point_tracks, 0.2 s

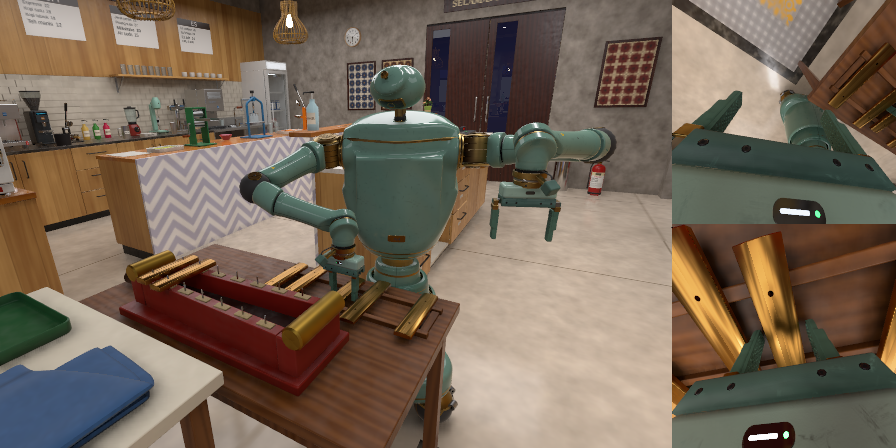R 24 201 1074, 2 95 32, -85 -15 51, 59. L 435 24 870, 2 94 33, -98 -4 19, 110. Base. Camera 555, -3 -95 -32
0: (342.4, 254.3, 1.036)
1: (355.0, 295.6, 1.054)
2: (331.7, 288.9, 1.095)
10: (527.1, 183.5, 0.830)
11: (490.3, 232.1, 0.883)
12: (549.8, 234.7, 0.857)
base: (0.000, 0.000, 0.000)

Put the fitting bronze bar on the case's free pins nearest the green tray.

0: (342.3, 255.0, 1.037)
1: (354.9, 296.4, 1.055)
2: (331.7, 289.7, 1.095)
